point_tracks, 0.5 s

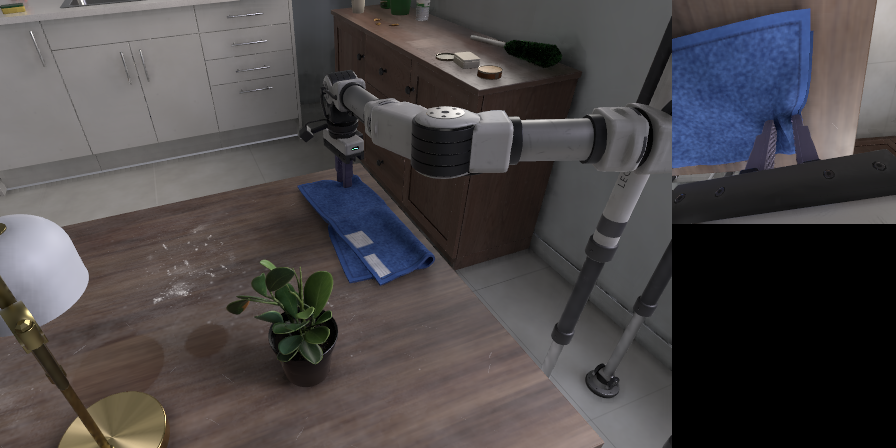R 20 -107 1069, 4 80 59, -47 -51 72, 21. Camera 1321, -3 -80 -60
0: (341.7, 132.3, 0.998)
1: (347.5, 182.3, 1.054)
2: (339.3, 174.9, 1.084)

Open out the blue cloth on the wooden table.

0: (341.4, 126.8, 0.989)
1: (349.3, 179.2, 1.038)
2: (337.1, 168.4, 1.082)
